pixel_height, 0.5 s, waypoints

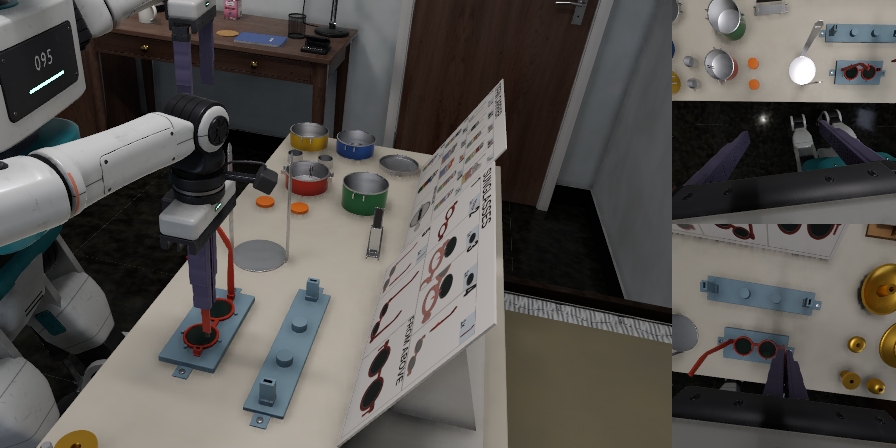R -143 524 628, 0 100 0, -22 0 -97, 3. L -227 367 1027, 0 100 0, -7 0 -100, 128. Camera 659, 4 53 85, 100 -8 0

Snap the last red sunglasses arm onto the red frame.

R194301114500500500497 L196088292
